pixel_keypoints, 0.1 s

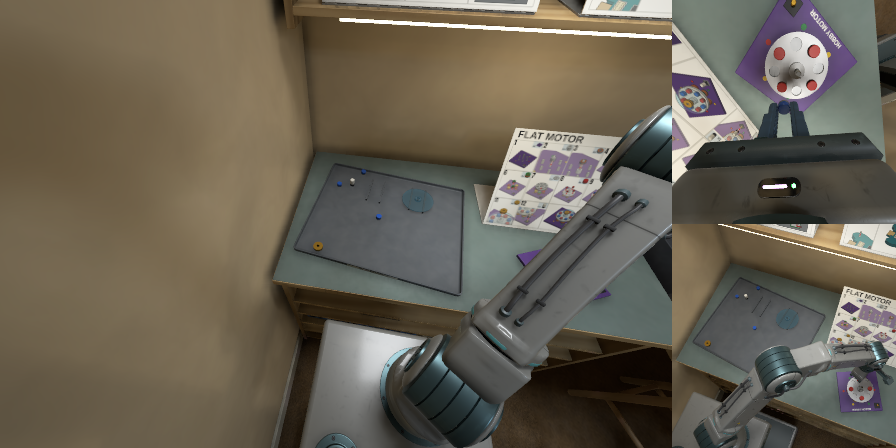R 629 49 676, 0 60 80, -52 68 -51, 17. Base. Camera 683, 0 -60 -80

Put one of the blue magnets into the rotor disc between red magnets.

R783492509744527505743538511 B500500500
